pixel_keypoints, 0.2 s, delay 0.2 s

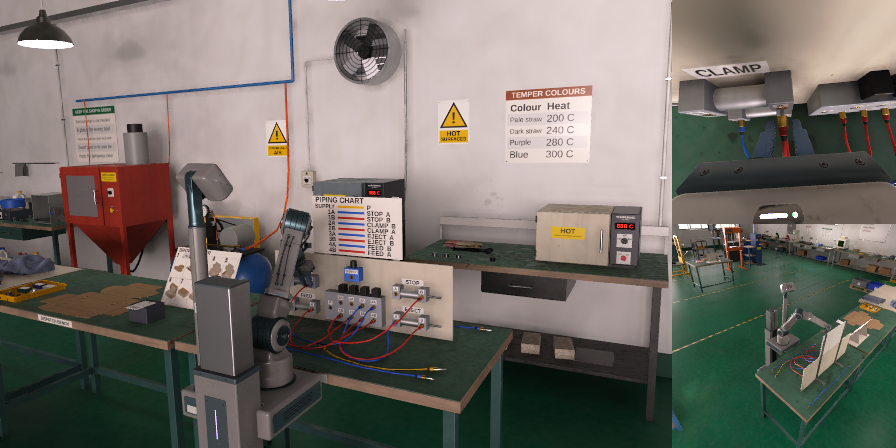R -123 256 2391, 27 79 55, 86 5 -50, 24. Base. Camera 1625, -3 -99 -16

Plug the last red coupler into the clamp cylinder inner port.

R459559492464589492471591494 B500500500
